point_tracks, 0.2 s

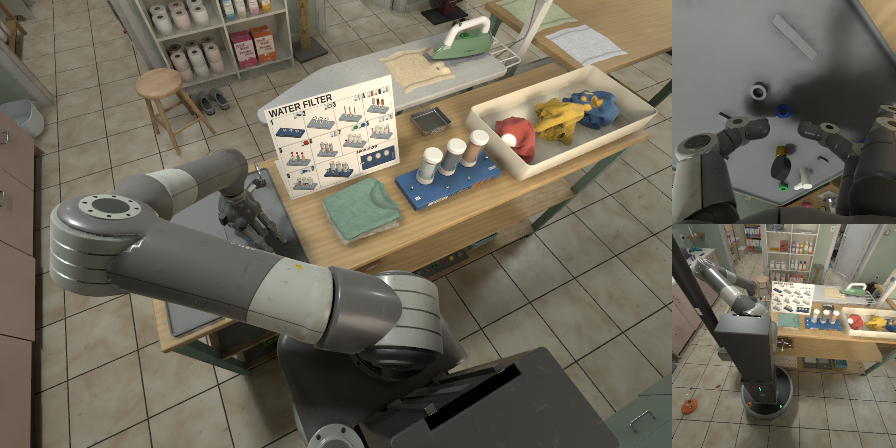R -274 27 970, -5 57 82, 87 43 -25, 34, tips 0 -30 158, 30 121 161, 0 27 160, -30 125 156. Base. Head -26 60. Camera 895, 0 -50 -87
0: (237.8, 208.0, 0.872)
1: (238.9, 228.1, 0.977)
2: (252.8, 235.7, 0.963)
3: (0.000, -0.030, 0.158)
4: (0.030, 0.121, 0.161)
5: (0.000, 0.027, 0.160)
6: (-0.030, 0.125, 0.156)
base: (0.000, 0.000, 0.000)
head: (-0.454, 1.046)

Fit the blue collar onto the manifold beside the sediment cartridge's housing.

0: (238.0, 207.8, 0.872)
1: (239.0, 228.0, 0.977)
2: (252.8, 235.6, 0.963)
3: (0.000, -0.029, 0.158)
4: (0.030, 0.126, 0.156)
